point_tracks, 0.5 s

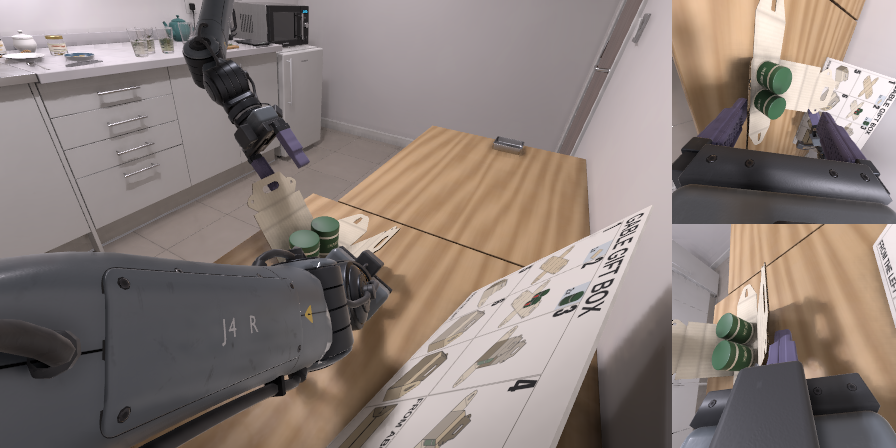R 49 81 560, 26 1 96, 74 64 -21, 0. L -97 -101 675, 56 83 6, 60 -36 -71, 94. Base. Camera 451, 6 -83 -56
0: (348.4, 284.0, 0.444)
1: (360.2, 268.0, 0.562)
2: (369.3, 276.2, 0.558)
10: (251.4, 121.0, 0.668)
11: (301.3, 157.9, 0.634)
12: (272.5, 184.6, 0.715)
base: (0.000, 0.000, 0.000)

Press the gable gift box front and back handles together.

0: (346.0, 280.3, 0.445)
1: (358.2, 265.1, 0.563)
2: (367.4, 273.2, 0.559)
10: (252.2, 120.7, 0.666)
11: (302.2, 157.7, 0.633)
12: (273.3, 184.5, 0.714)
